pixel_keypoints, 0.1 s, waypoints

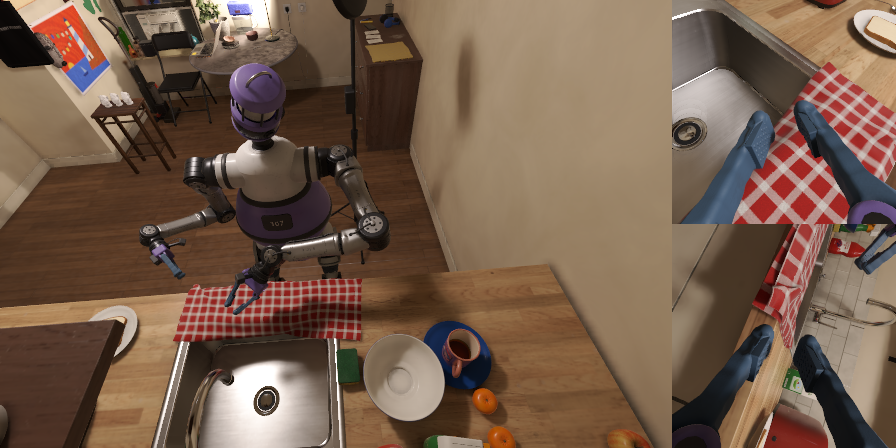R -599 188 1151, 69 68 -25, 9 -42 -90, 20. L -325 261 960, -63 78 5, -77 -63 11, 20. Camera 1004, -6 -63 -78

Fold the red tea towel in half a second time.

R326540501345575501342570502 L383601522356632533361646518
